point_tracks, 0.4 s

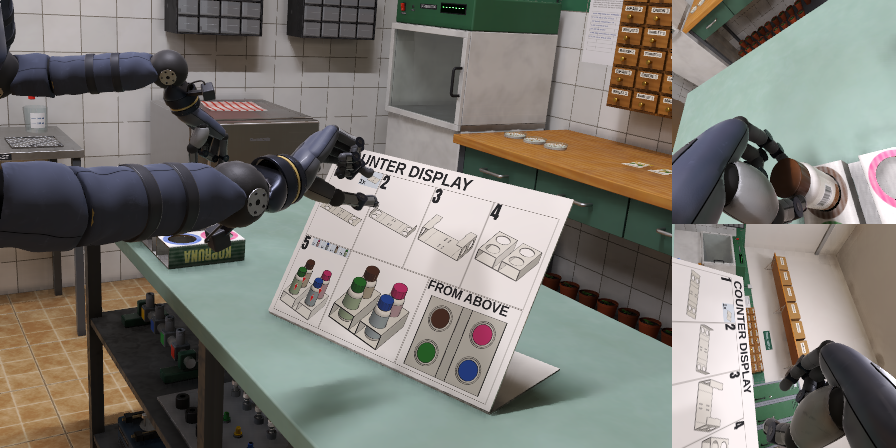R 39 -51 1013, 85 28 45, -8 -78 62, 20, tips 15 22 124, 15 71 125, 6 43 74, -10 40 66, -21 39 59. L -263 -103 1572, -15 97 20, -67 5 -74, 23, tips 17 -21 124, 17 -72 125, 6 -45 63, -10 -42 56, -22 -42 51. Base. Camera 510, 6 -96 -29
0: (284.1, 154.4, 0.958)
1: (366.6, 195.7, 1.001)
2: (363.6, 172.7, 1.025)
3: (0.015, 0.022, 0.124)
4: (0.015, 0.071, 0.125)
5: (0.006, 0.043, 0.074)
6: (-0.010, 0.040, 0.066)
7: (-0.021, 0.039, 0.059)
10: (211.4, 112.4, 1.548)
11: (196.0, 171.8, 1.556)
12: (212.7, 171.7, 1.588)
13: (0.017, -0.021, 0.124)
14: (0.017, -0.072, 0.125)
15: (0.006, -0.045, 0.063)
16: (-0.010, -0.042, 0.056)
17: (-0.022, -0.042, 0.051)
base: (0.000, 0.000, 0.000)

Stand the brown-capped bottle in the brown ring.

0: (284.3, 154.6, 0.958)
1: (366.8, 195.9, 1.000)
2: (363.8, 173.0, 1.025)
5: (0.006, 0.043, 0.073)
6: (-0.010, 0.040, 0.067)
7: (-0.022, 0.039, 0.059)
10: (200.1, 114.2, 1.529)
11: (193.8, 174.8, 1.553)
12: (204.8, 173.2, 1.573)
13: (0.020, -0.058, 0.110)
14: (0.021, -0.036, 0.111)
15: (0.006, -0.044, 0.064)
17: (-0.021, -0.042, 0.051)
